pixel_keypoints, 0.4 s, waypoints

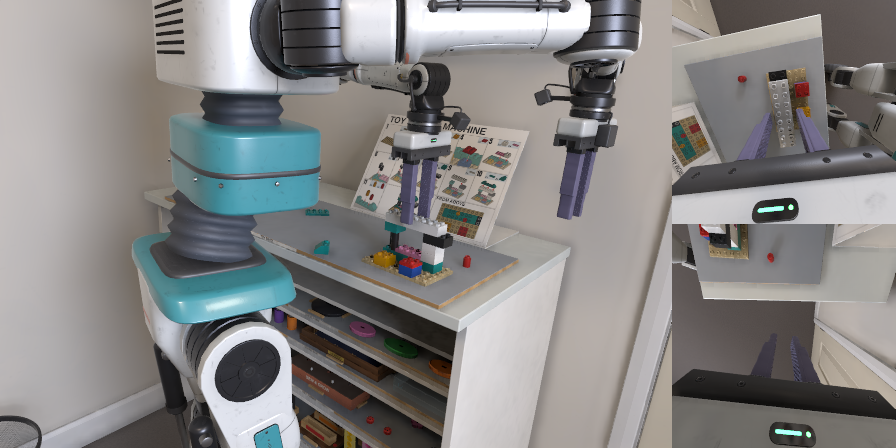R 426 -25 907, -5 95 30, 76 -16 63, 26. L 158 -18 991, -5 95 30, -70 18 -69, 45. Base. Camera 395, 5 -95 -30

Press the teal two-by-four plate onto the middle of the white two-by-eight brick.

R745379500 L579370509563463510582456510 B499500500
